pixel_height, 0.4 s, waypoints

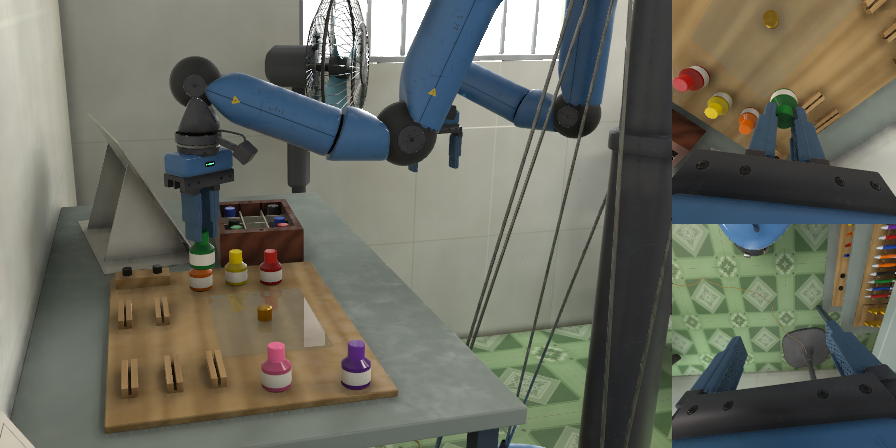R 225 377 1709, 0 100 0, -92 0 -38, 94. L -202 354 1120, 0 100 -1, -66 -1 -75, 20. Base. Camera 496, 0 29 96, 100 -1 0

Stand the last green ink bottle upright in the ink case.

R433163120 L222204143501528500480 B500500500
